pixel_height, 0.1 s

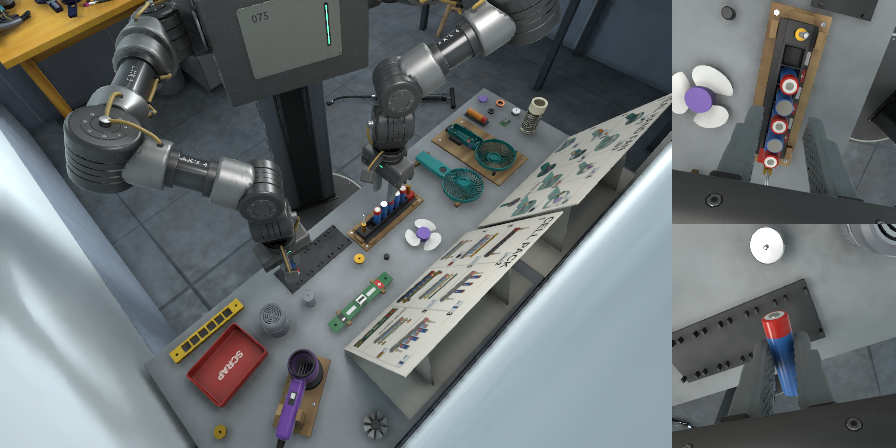R -154 832 411, 0 100 7, -84 4 -55, 17. L 62 789 569, -4 100 -5, -68 1 73, 33. Base. Camera 924, -5 85 52, 100 6 0

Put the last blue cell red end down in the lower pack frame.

R298259105508520501483 L383190153487500511497 B500500500
